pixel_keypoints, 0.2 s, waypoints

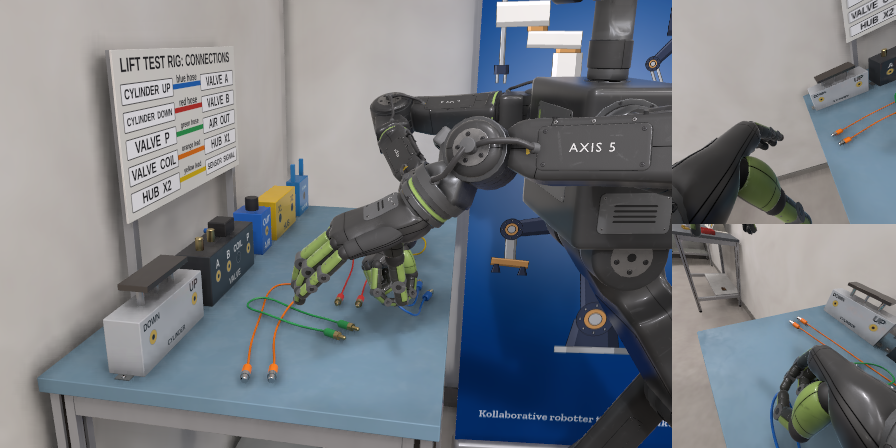R 104 141 1038, 19 98 -9, -89 13 -43, 0, tips 18 39 108, 19 52 109, 7 45 63, -10 43 56, -22 42 51. L 20 78 726, -13 87 48, 99 13 3, 96, tips 15 12 123, 21 -106 124, 4 -106 125, -13 -107 122, -28 -104 102. Base. Camera 487, 0 -96 -29

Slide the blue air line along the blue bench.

R544549489563653488553657488t500509495i501492495m500500500r500500500l500500500 L531462501 B500500500
